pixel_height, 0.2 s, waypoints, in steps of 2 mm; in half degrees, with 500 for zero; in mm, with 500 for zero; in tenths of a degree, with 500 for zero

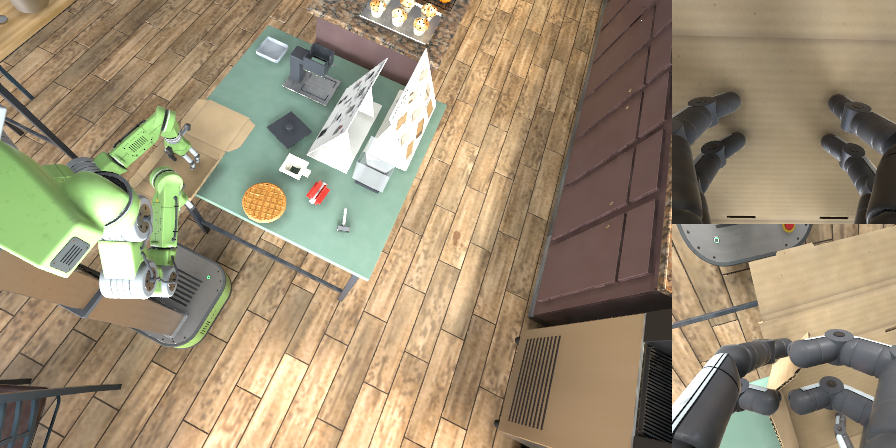R -473 1255 561, -19 97 13, -79 -23 57, 0, tips 0 0 146, 18 11 108, -18 11 108, -18 -11 108. L -485 1286 778, 0 100 0, 90 0 -43, 67, tips 18 41 147, 18 -41 146, -18 -41 146, -18 40 147. Base. Camera 2064, 10 92 37, 99 -11 0

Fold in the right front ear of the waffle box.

R177203400502508502500t500500500i500499500m500500500r500500500 L185160384499500500498t500500500i500502500m500495500r500502501 B500500500
